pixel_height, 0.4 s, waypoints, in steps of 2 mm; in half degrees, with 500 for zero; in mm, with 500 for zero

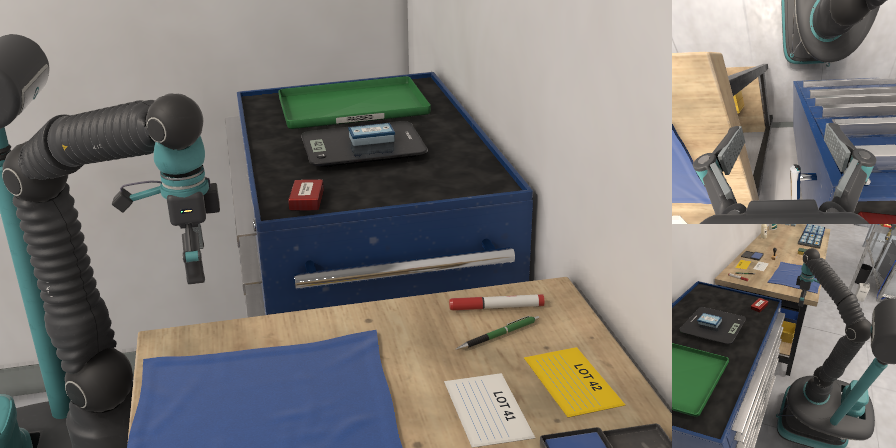R -252 658 1177, 0 100 0, -15 0 99, 96. Camera 1605, -3 45 89, 100 6 0

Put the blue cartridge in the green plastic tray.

R198226502491448488500
